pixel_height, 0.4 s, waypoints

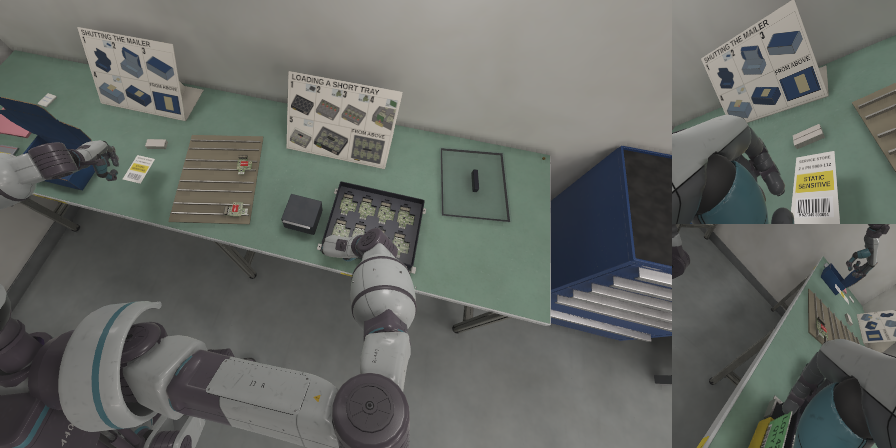R -1 1038 359, 7 97 25, -97 0 26, 33, tips 21 20 154, 21 94 155, 8 55 88. L -784 947 633, -1 100 0, 21 0 -98, 6, tips 24 -39 133, 26 -77 135, 9 -55 93. Base. Camera 1112, -1 91 41, 100 1 0

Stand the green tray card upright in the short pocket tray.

R339251068496500501496t500503500i500497500m500500501 L115169165500500500501t500501500i500499501m500500500 B500500500
